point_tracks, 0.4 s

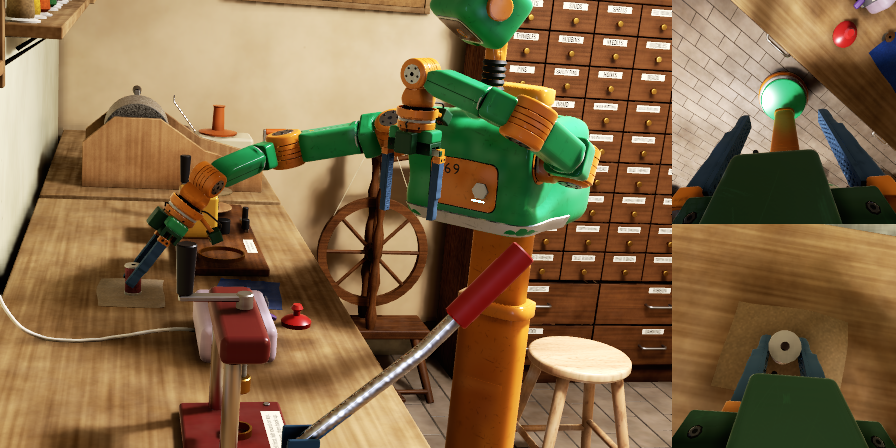R -376 98 1827, -62 79 0, -30 -23 93, 30. L 123 -28 1690, -8 97 25, -83 -20 52, 80. Camera 607, 8 -97 -25
0: (170.8, 224.8, 1.827)
1: (132.2, 280.1, 1.804)
2: (129.3, 272.3, 1.851)
10: (413.8, 137.3, 1.660)
11: (381.9, 201.3, 1.716)
12: (432.9, 212.5, 1.664)

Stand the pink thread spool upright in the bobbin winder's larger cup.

0: (174.1, 197.1, 1.809)
1: (134.2, 250.3, 1.800)
2: (133.0, 247.5, 1.818)
10: (413.6, 137.3, 1.660)
11: (381.6, 201.3, 1.716)
12: (432.7, 212.5, 1.664)
